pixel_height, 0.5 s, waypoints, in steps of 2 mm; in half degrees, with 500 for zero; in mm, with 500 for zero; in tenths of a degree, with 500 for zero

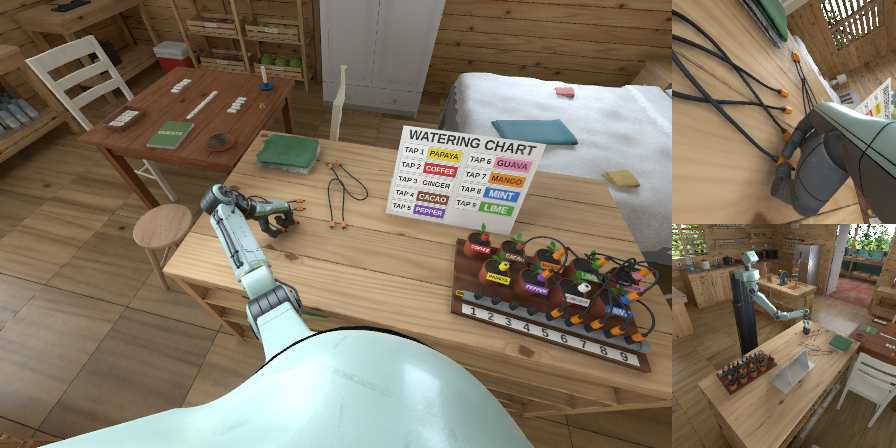R -175 744 540, 31 93 -21, 65 -4 76, 0, tips 22 41 129, 25 68 131, 8 54 76, -14 52 67. Base. Camera 1575, 0 79 61, 100 0 0

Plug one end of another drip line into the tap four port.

R284231411499500500501t501503498i501496498m500500503r500499502 B500500500
